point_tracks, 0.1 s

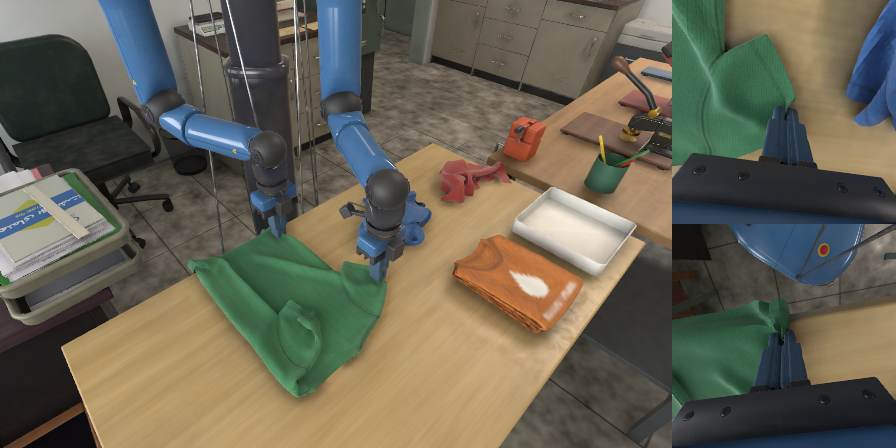R -140 14 940, 0 75 66, 75 -44 50, 4. L 91 106 839, 0 75 66, 74 -44 51, 3. Base. Camera 650, 0 -75 -66
0: (272.5, 189.0, 0.861)
1: (273.6, 231.0, 0.934)
2: (281.7, 226.6, 0.947)
10: (381.6, 230.7, 0.760)
11: (380.6, 269.0, 0.845)
12: (373.4, 274.2, 0.833)
base: (0.000, 0.000, 0.000)

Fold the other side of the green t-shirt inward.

0: (272.2, 190.5, 0.862)
1: (272.6, 232.5, 0.935)
2: (281.5, 227.6, 0.949)
10: (380.9, 232.3, 0.762)
11: (379.6, 270.3, 0.846)
12: (372.9, 275.2, 0.836)
